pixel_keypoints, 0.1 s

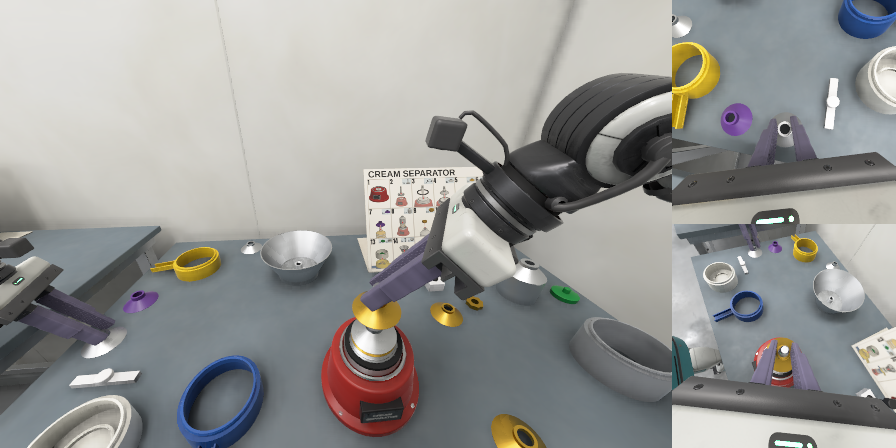R 57 93 309, -51 60 61, 46 -41 79, 26. L -472 213 448, 42 70 57, 39 43 -81, 24. Base. Camera 1208, 0 -89 -46

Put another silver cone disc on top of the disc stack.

R604558553533633555542607526 L194612503261670508269647496 B500500500
